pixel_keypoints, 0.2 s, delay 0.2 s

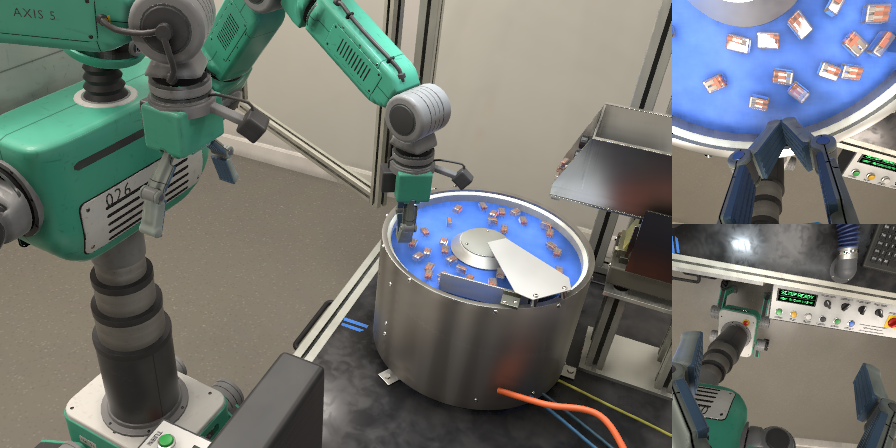R -165 -21 766, -4 83 56, -48 47 -74, 116. L 112 18 1089, -4 83 55, 7 55 -83, 0. Base. Camera 651, 4 -83 -56

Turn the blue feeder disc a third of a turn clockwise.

R347329500 L574428506 B500500500
